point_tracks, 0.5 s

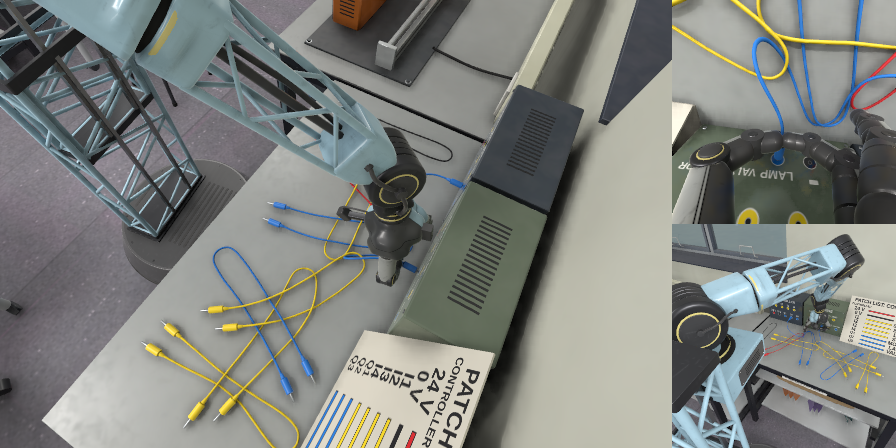R 125 73 709, 20 54 82, 40 -81 43, 0, tips 0 -12 158, 30 95 176, 0 6 161, -30 95 176. Camera 712, 3 -46 -89
0: (393.7, 227.8, 0.611)
1: (395.6, 263.6, 0.705)
2: (398.8, 255.1, 0.713)
3: (0.000, -0.012, 0.158)
4: (0.030, 0.095, 0.176)
5: (0.000, 0.006, 0.161)
6: (-0.030, 0.095, 0.176)

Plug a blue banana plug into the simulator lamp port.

0: (400.6, 231.0, 0.607)
1: (401.8, 266.6, 0.701)
2: (404.9, 258.1, 0.710)
3: (0.000, 0.002, 0.149)
4: (0.030, 0.095, 0.177)
5: (0.000, -0.017, 0.144)
